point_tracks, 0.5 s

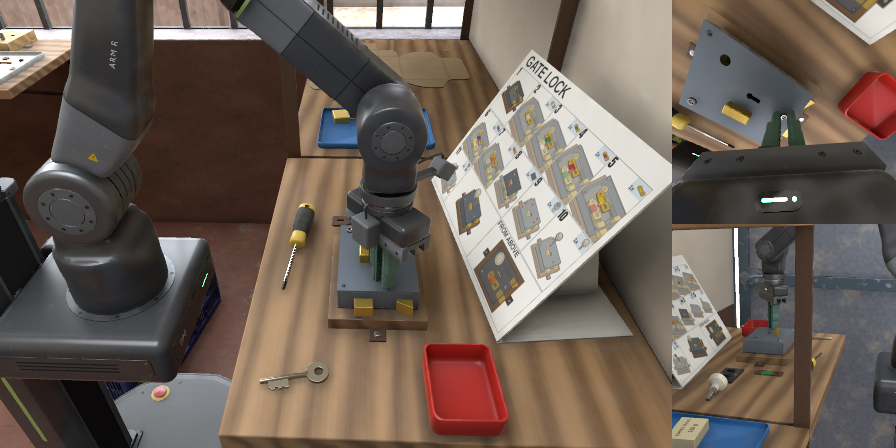R 67 71 681, 3 80 60, 59 47 -65, 9. Camera 537, -1 -80 -60
0: (386.3, 203.2, 0.609)
1: (376.5, 268.8, 0.690)
2: (390.2, 280.0, 0.671)

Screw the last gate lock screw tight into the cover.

0: (387.0, 203.4, 0.609)
1: (379.6, 264.4, 0.698)
2: (388.1, 285.4, 0.664)
